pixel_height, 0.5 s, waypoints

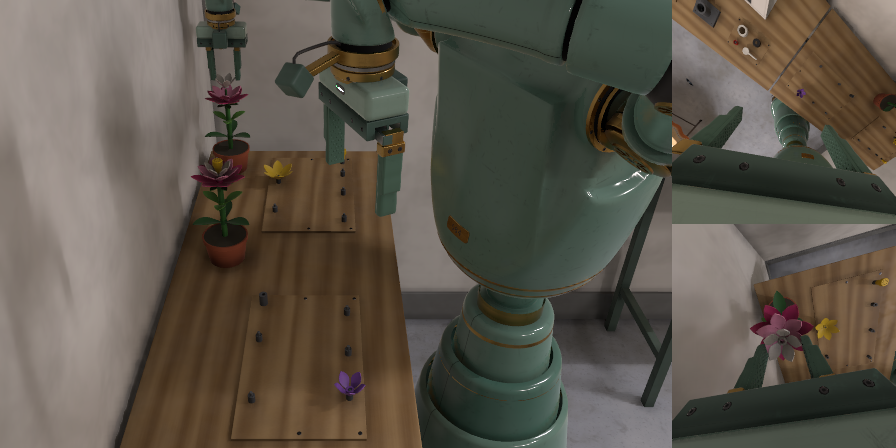R -259 607 1519, 0 100 -1, 100 0 0, 47. L 27 370 634, 0 100 0, -44 0 90, 110. Base. Camera 858, 0 56 83, 100 -1 0

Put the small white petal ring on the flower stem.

R225078238500500500493 L358176487
